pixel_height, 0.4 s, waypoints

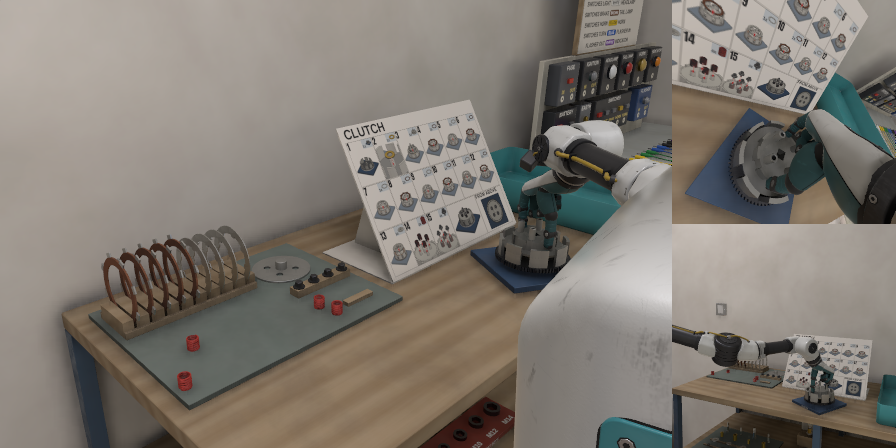R 371 437 1044, -1 100 0, -25 -1 97, 47, tips 13 3 124, 13 85 125, 6 45 63, -10 43 56, -22 42 51. Base. Camera 512, 0 37 93, 100 1 0

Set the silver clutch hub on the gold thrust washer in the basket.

R533237064500500500485t503543493i506460490m500500500r500500500l500500500 B500500500
